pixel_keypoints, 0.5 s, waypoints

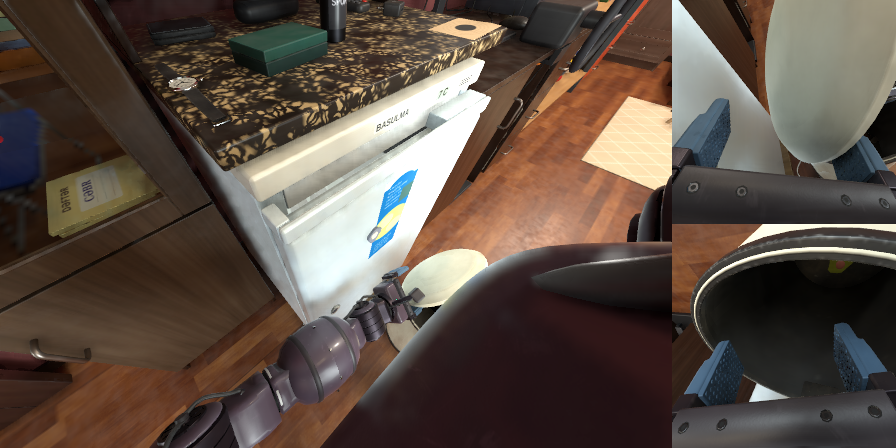R 381 263 696, 11 21 97, -73 68 -7, 87. L 201 176 617, 75 -26 60, 39 92 -9, 94. Camera 1065, 0 -60 -80

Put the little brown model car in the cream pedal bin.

R665629419 L544625500
